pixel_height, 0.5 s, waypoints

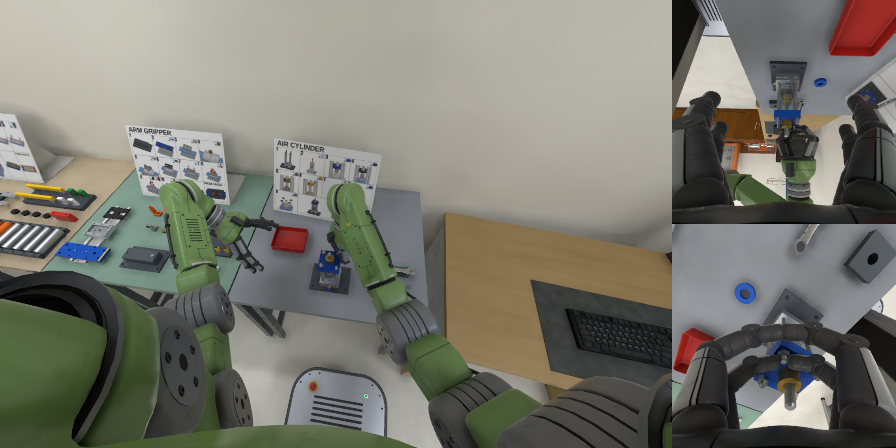R 24 692 388, 0 100 0, 45 0 -89, 0, tips 18 -6 129, 18 4 129, -18 11 130, -18 -12 130. L -217 639 379, 64 76 -10, 15 0 99, 126, tips 18 74 147, 18 -74 147, -18 -74 147, -18 74 147. Base. Camera 840, 0 81 59, 100 0 0

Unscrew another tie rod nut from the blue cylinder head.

R339249149500420500500t500517485i500473476m500469474r500530475 L263245201500500500500 B500500500
